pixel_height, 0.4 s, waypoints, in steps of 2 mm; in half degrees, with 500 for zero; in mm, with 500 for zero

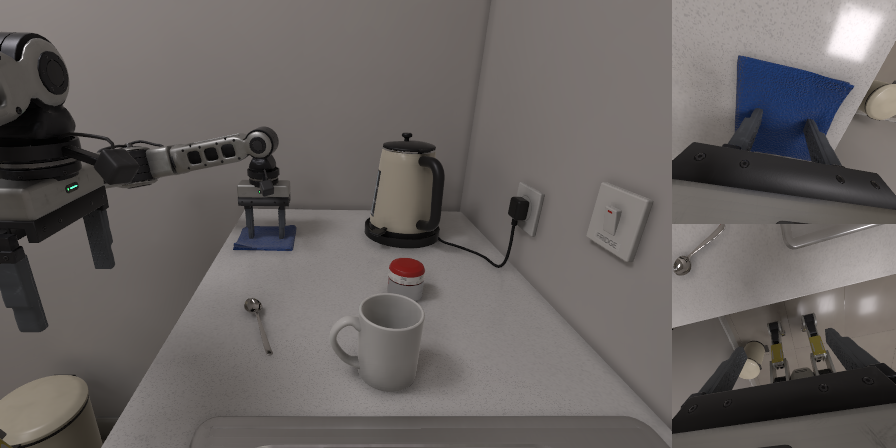R -274 214 352, 0 100 0, 2 0 -100, 110. L -154 349 820, 0 100 0, -100 0 -2, 59. Camera 1275, 1 37 93, 100 -2 0

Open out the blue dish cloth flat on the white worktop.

R072283531 L247227469500500500475
